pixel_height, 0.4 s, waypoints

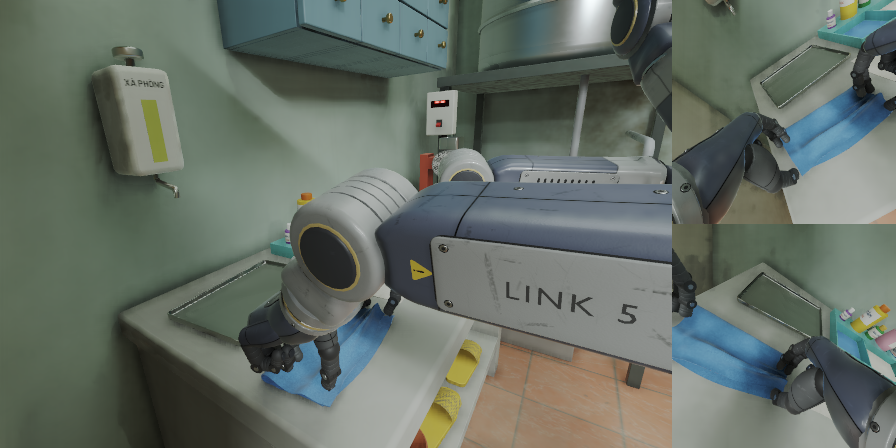R 49 277 465, -8 99 -11, -81 0 59, 29, tips 15 24 124, 24 69 125, 6 69 125, -10 40 66, -21 39 59. L -46 263 309, 10 98 15, 77 2 -63, 41, tips 15 -19 125, 24 -75 125, 6 -75 125, -10 -40 66, -21 -39 60. Base. Camera 312, -2 29 96, 100 5 0

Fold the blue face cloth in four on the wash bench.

R366303030508503492482t500506500i500494500m500495500r500501500l500500501 L283372092500500500501t500500500i500500500m500500500r500499500l500499500
